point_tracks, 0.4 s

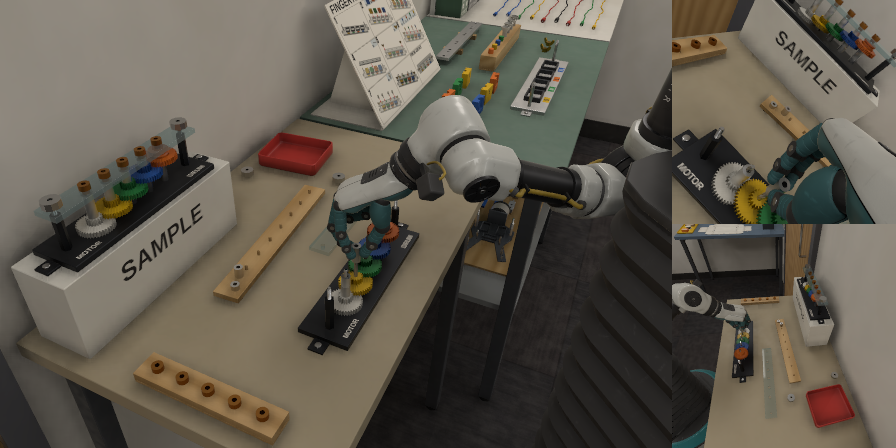R 30 36 826, -6 82 57, -98 -16 12, 3, tips 15 36 124, 24 53 125, 5 56 125, -10 43 56, -22 42 51. Base. Camera 608, 0 -81 -59
0: (363.1, 175.8, 0.757)
1: (363.7, 248.9, 0.824)
2: (347.8, 246.2, 0.827)
3: (0.015, 0.036, 0.124)
4: (0.024, 0.053, 0.125)
5: (0.005, 0.056, 0.125)
6: (-0.010, 0.043, 0.056)
7: (-0.022, 0.042, 0.051)
base: (0.000, 0.000, 0.000)

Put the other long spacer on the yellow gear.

0: (362.8, 181.9, 0.763)
1: (362.3, 253.8, 0.830)
2: (348.8, 251.5, 0.832)
3: (0.017, 0.047, 0.121)
4: (0.022, 0.046, 0.122)
5: (0.005, 0.050, 0.122)
6: (-0.011, 0.042, 0.056)
7: (-0.021, 0.041, 0.051)
base: (0.000, 0.000, 0.001)
